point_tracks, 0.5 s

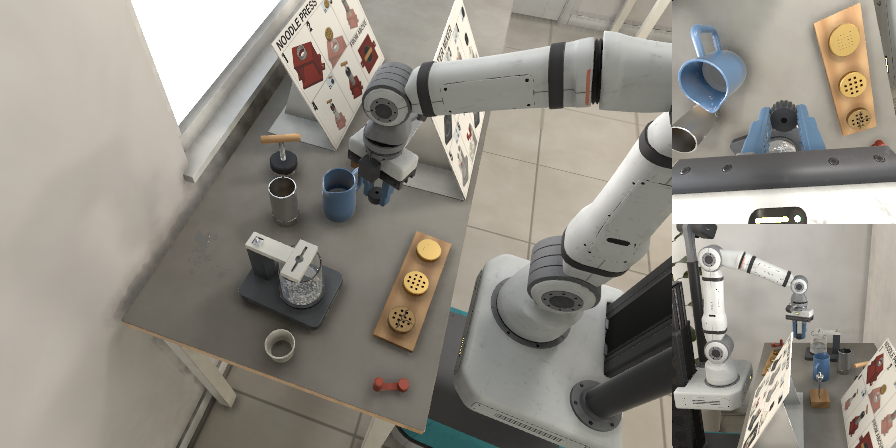R 76 -56 796, -1 57 82, 75 55 -37, 27. Base. Camera 794, 1 -57 -82
0: (382.7, 145.9, 0.698)
1: (366.0, 186.0, 0.805)
2: (385.9, 199.3, 0.787)
base: (0.000, 0.000, 0.000)

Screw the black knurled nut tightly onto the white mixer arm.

0: (355.2, 145.2, 0.673)
1: (346.5, 191.9, 0.773)
2: (357.1, 194.9, 0.769)
